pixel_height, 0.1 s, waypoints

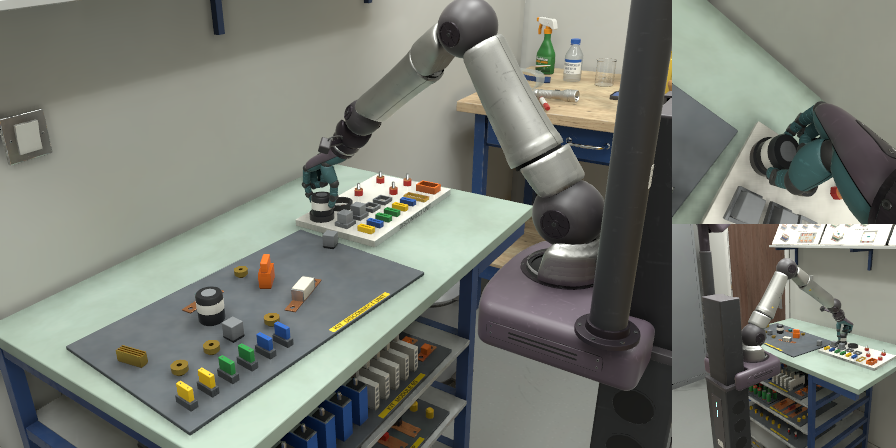R -58 592 1433, 0 100 0, -81 0 59, 26, tips 15 18 124, 14 74 125, 6 45 64, -10 43 56, -22 41 51. Base. Camera 654, -2 41 91, 100 4 0

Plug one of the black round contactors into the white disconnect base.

R321202055501501500485t503538488i507463486m500500499r500500499l501499501 B500500500
